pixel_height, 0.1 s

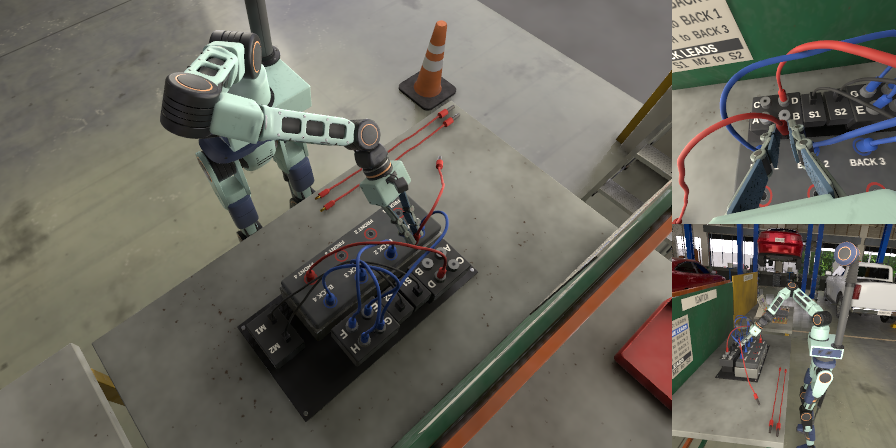R 174 949 516, 47 77 -43, -66 -2 -75, 16. Base. Camera 1161, -1 87 50, 100 1 0

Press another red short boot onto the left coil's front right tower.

R419240204500501498491 B500500500
